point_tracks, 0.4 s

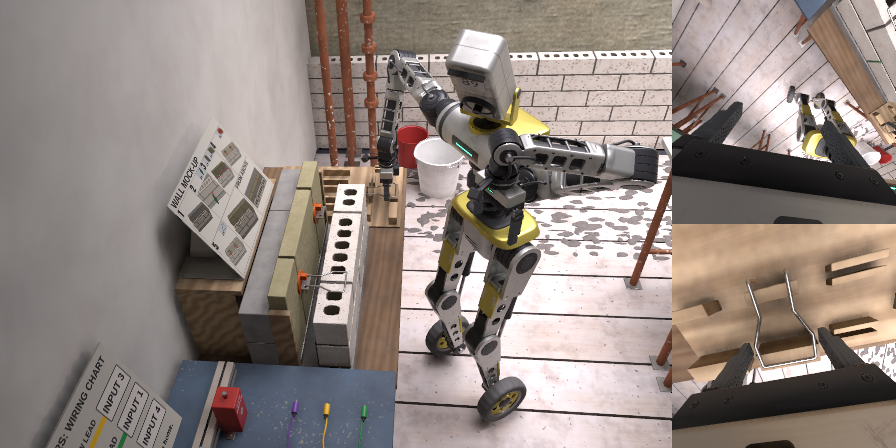R 198 -133 2276, 7 75 66, 12 -67 74, 91. L 357 0 1332, 8 74 66, -45 -57 69, 110. Base. Camera 1470, -8 -74 -66
0: (386.0, 163.1, 2.196)
1: (385.7, 197.6, 2.235)
2: (387.2, 179.7, 2.316)
10: (499.5, 180.7, 1.252)
11: (475.9, 207.1, 1.377)
12: (512.8, 239.9, 1.287)
base: (0.000, 0.000, 0.000)

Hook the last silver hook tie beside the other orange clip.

0: (386.0, 163.1, 2.196)
1: (385.7, 197.6, 2.235)
2: (387.2, 179.6, 2.317)
10: (499.4, 180.7, 1.252)
11: (475.8, 207.2, 1.377)
12: (512.7, 239.9, 1.287)
